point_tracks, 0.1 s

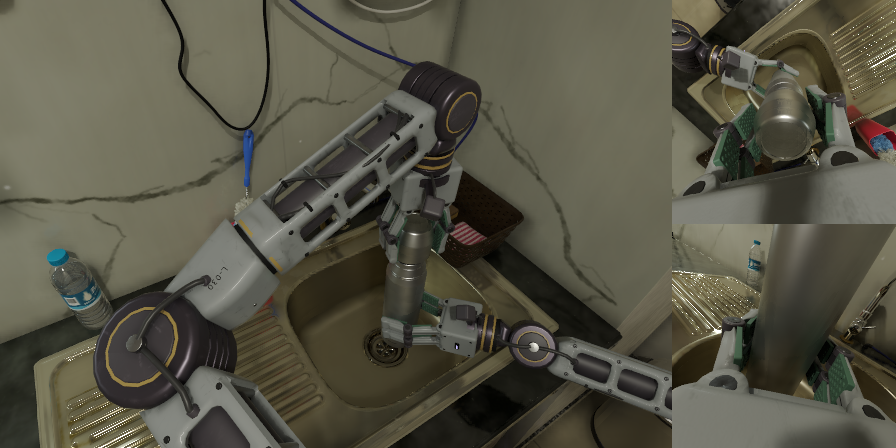R 113 164 767, -92 -15 37, 38 -63 68, 64. L 118 25 637, -1 74 67, -96 18 -21, 65. Camera 737, 1 -73 -69
0: (461.4, 326.2, 0.722)
1: (388.9, 329.0, 0.738)
2: (401.3, 293.9, 0.795)
10: (422.7, 176.5, 0.556)
11: (385.6, 244.5, 0.628)
12: (435.8, 234.2, 0.646)

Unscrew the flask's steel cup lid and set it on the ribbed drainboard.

0: (461.8, 327.2, 0.722)
1: (390.2, 327.0, 0.742)
2: (400.7, 296.9, 0.790)
10: (426.4, 164.0, 0.543)
11: (391.8, 234.3, 0.616)
12: (434.7, 225.3, 0.632)
